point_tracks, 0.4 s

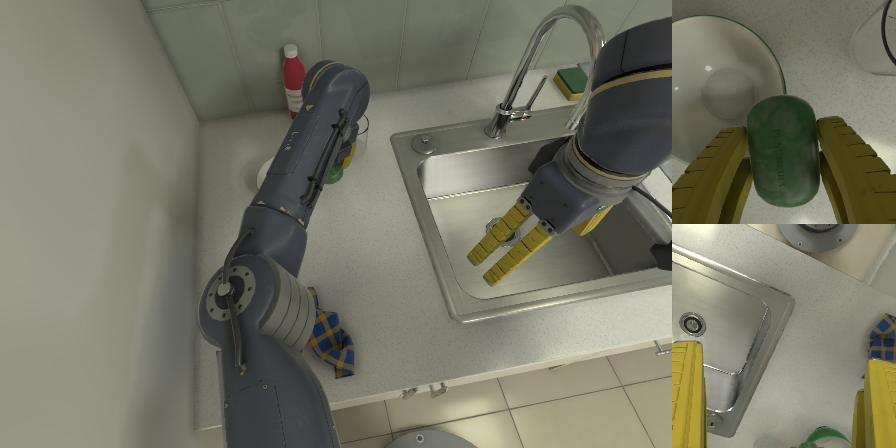R 241 27 464, 4 51 86, -89 42 -21, 110. L -22 -122 791, -9 33 94, 84 -48 25, 51. Camera 719, -4 -51 -86
0: (576.8, 188.2, 0.361)
1: (565.8, 223.0, 0.478)
2: (485.2, 267.4, 0.451)
10: (329.0, 135.2, 0.678)
11: (338.7, 158.9, 0.799)
12: (310.5, 173.6, 0.782)

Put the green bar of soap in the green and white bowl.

10: (287.6, 137.6, 0.683)
11: (305.4, 162.3, 0.802)
12: (278.5, 170.8, 0.793)
